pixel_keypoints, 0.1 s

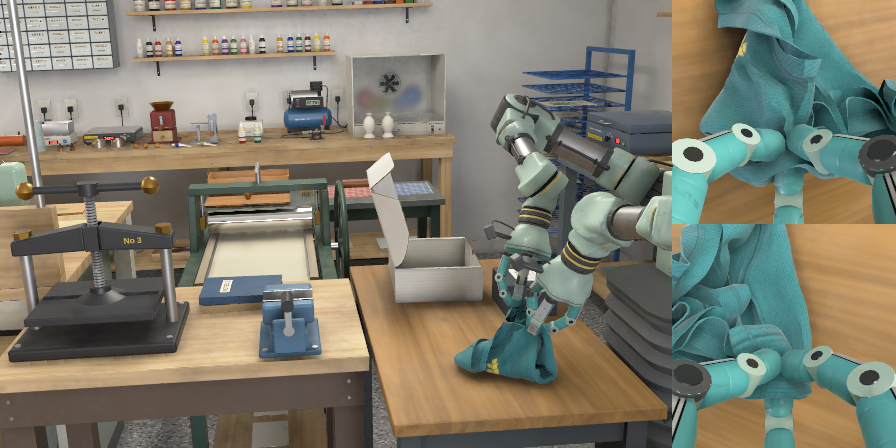R 344 149 1403, -25 96 -9, 18 14 97, 3, tips 0 -10 145, 6 2 144, -11 2 145. L 352 182 1287, -29 78 55, -36 -62 70, 3, tips 0 11 145, 6 -5 143, -11 -2 143. Base. Camera 622, -3 -96 -27

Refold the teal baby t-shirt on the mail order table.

R693526502681616503680617500t500514492i482491488m521492487 L732580499698644504706665497t500479487i478514482m526510482 B500500500
